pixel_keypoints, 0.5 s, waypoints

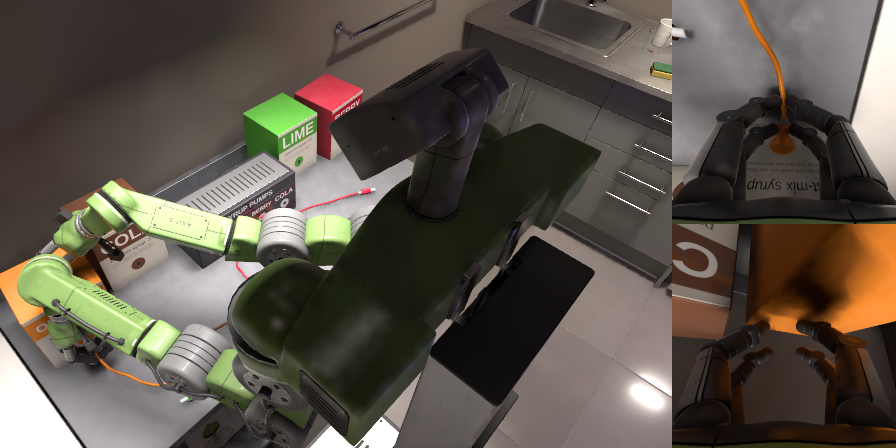R -581 52 1023, -74 32 59, -22 71 -67, 28, tips 18 -23 147, 18 21 146, -18 22 147, -18 -22 147. L -515 269 1041, -3 68 73, -74 48 -48, 2, tips 19 8 147, 18 -10 147, -18 -13 145, -18 13 146. Base. Camera 1025, 4 -68 -73

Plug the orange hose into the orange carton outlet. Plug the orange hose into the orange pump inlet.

R250514511232531510220553514t500501500i500501502m500500500r500500500 L235633508252682509258676506t500470481i500540473m500536478r500462476 B500500500
